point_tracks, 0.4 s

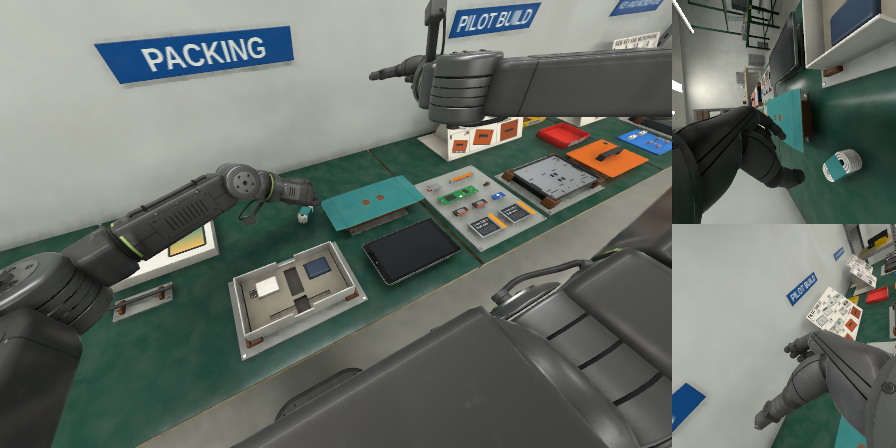R 106 -286 418, -65 -38 66, 74 -50 44, 81, tips 13 -10 103, 18 89 104, 3 89 105, -11 90 102, -24 88 86. L -78 -62 600, 11 -2 99, -99 -13 11, 31, tips 12 -9 105, 13 -69 105, 5 -37 62, -8 -34 56, -18 -33 50. Base. Camera 525, 0 -64 -77
0: (456.3, 63.7, 0.339)
1: (373.6, 75.2, 0.396)
2: (407.8, 64.5, 0.440)
3: (0.013, -0.010, 0.103)
4: (0.018, 0.089, 0.104)
5: (0.003, 0.089, 0.105)
6: (-0.011, 0.090, 0.102)
7: (-0.024, 0.088, 0.086)
10: (292.4, 195.3, 0.481)
11: (296.8, 198.7, 0.603)
12: (315.3, 201.0, 0.597)
13: (0.012, -0.009, 0.105)
14: (0.013, -0.069, 0.105)
15: (0.005, -0.037, 0.062)
16: (-0.008, -0.034, 0.056)
17: (-0.018, -0.033, 0.050)
base: (0.000, 0.000, 0.000)

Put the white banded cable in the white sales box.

0: (456.4, 63.7, 0.339)
1: (373.9, 75.3, 0.396)
2: (408.0, 64.5, 0.441)
10: (282.6, 203.7, 0.536)
11: (293.5, 204.5, 0.659)
12: (309.4, 208.8, 0.648)
